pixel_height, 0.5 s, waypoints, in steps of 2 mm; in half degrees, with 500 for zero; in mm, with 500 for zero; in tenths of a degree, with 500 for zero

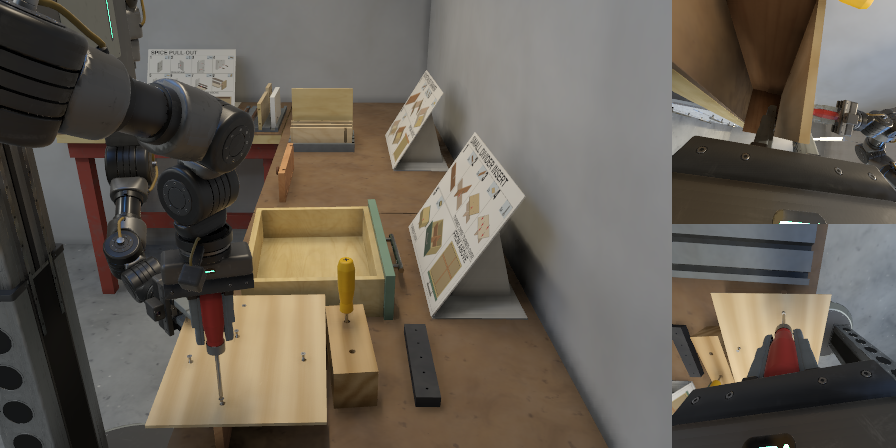R -165 455 631, 0 100 -1, -96 -1 -26, 27. L -245 581 827, 67 0 -75, 0 -100 0, 22. Base. Camera 1469, 0 42 91, 100 0 0

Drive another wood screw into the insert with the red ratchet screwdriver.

R213333505501357500473 L197324444 B500500500
